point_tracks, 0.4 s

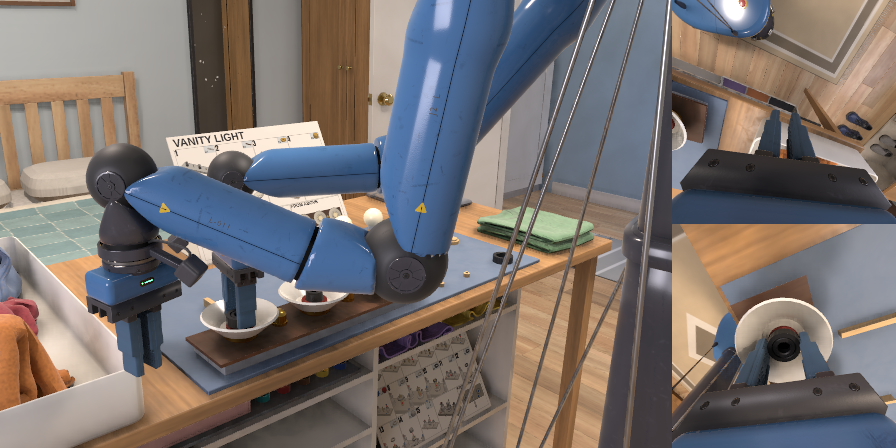R -153 142 1009, 0 95 30, -51 -26 82, 43. L -231 162 760, 0 95 31, -62 24 -75, 14. Base. Camera 1319, 0 -95 -31
0: (235.2, 241.0, 0.973)
1: (246.6, 320.0, 0.983)
2: (231.4, 305.2, 1.035)
10: (131.5, 265.2, 0.723)
11: (129.2, 364.5, 0.747)
12: (153.4, 352.9, 0.773)
base: (0.000, 0.000, 0.000)

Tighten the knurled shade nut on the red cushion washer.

0: (235.1, 239.9, 0.972)
1: (244.1, 321.8, 0.974)
2: (233.5, 301.8, 1.043)
10: (131.7, 265.2, 0.723)
11: (129.3, 364.4, 0.747)
12: (153.6, 352.8, 0.773)
